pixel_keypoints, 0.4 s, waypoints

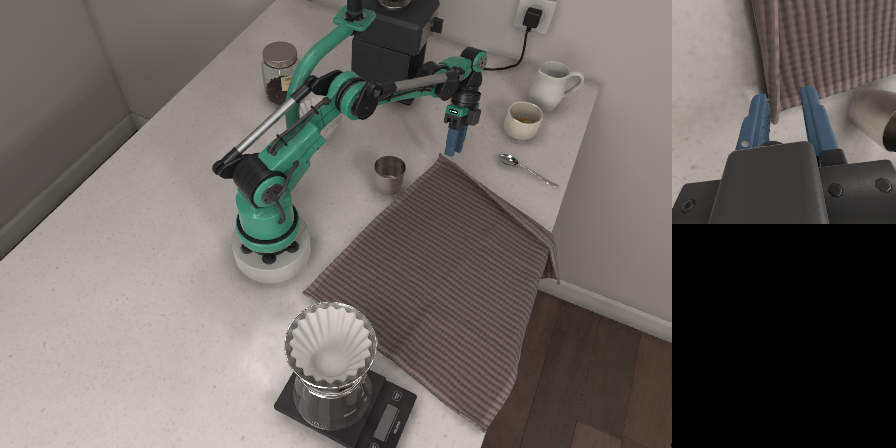R 243 -157 1089, -9 86 50, -62 34 -70, 24. Camera 841, 0 -60 -80

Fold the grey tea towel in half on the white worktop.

R673396368662456405650475412
